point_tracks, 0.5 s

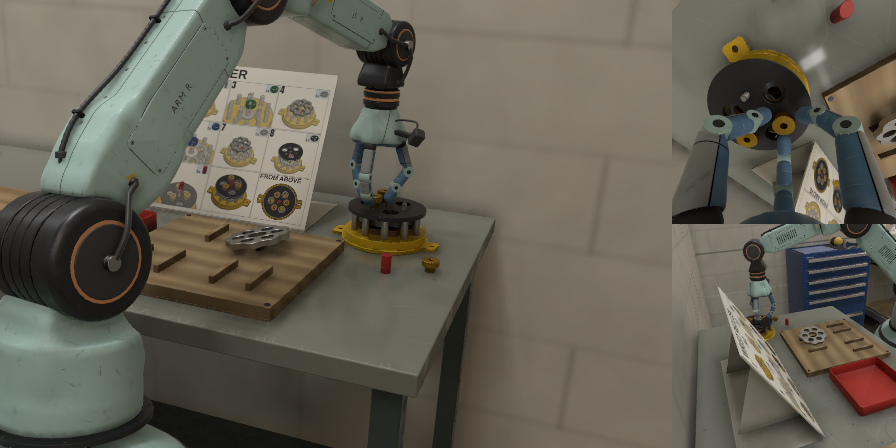R 65 -51 1211, -5 95 31, -99 -1 -15, 33, tips 0 -25 146, 21 12 146, -21 12 146. Base. Camera 409, 6 -95 -31
0: (378.5, 123.4, 1.174)
1: (388.6, 193.5, 1.215)
2: (357.9, 193.0, 1.207)
3: (0.000, -0.025, 0.146)
4: (0.021, 0.012, 0.146)
5: (-0.021, 0.012, 0.146)
base: (0.000, 0.000, 0.000)

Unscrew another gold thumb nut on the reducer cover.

0: (378.4, 123.1, 1.174)
1: (382.4, 197.1, 1.189)
2: (364.8, 189.1, 1.233)
4: (0.022, 0.012, 0.146)
5: (-0.022, 0.012, 0.146)
